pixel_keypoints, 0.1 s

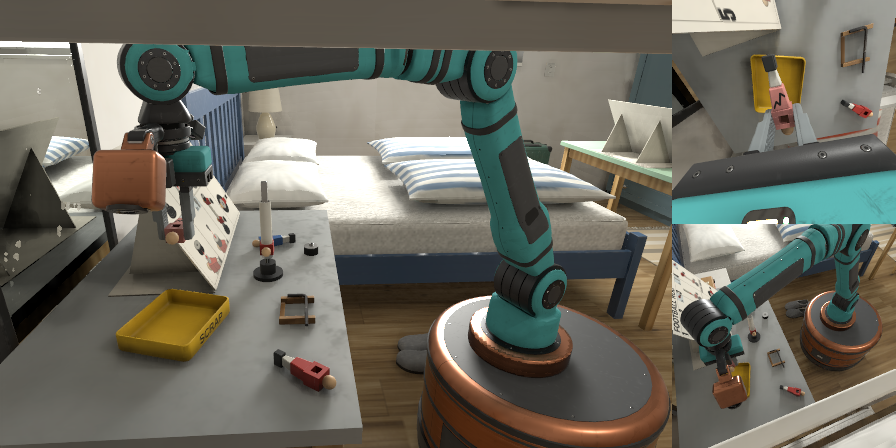R -234 9 625, -2 93 37, 100 0 6, 25. Camera 414, 2 -93 -37

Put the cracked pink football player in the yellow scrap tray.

R322464507327579508340579505
